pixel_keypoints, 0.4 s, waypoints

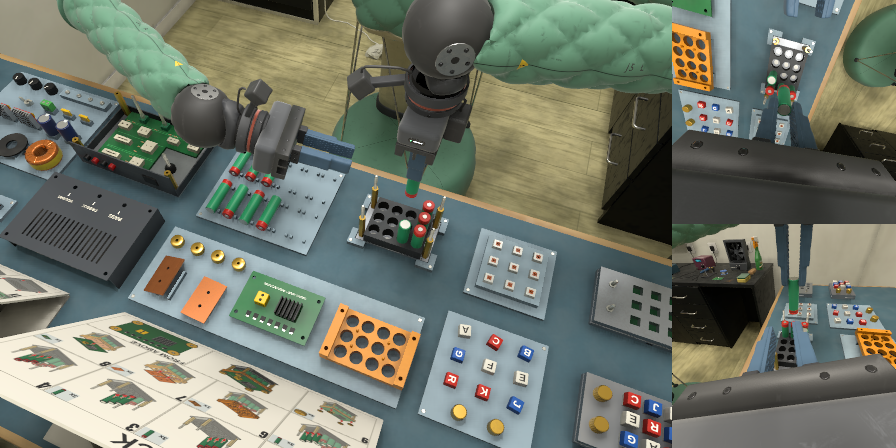R 12 -96 696, 96 27 7, -16 74 -66, 23. L 111 -80 648, 1 52 85, 37 -79 48, 17. Base. Camera 698, -1 -52 -86

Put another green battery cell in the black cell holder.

R394357455468389525473411520 L593347554582428539577445552 B500500500
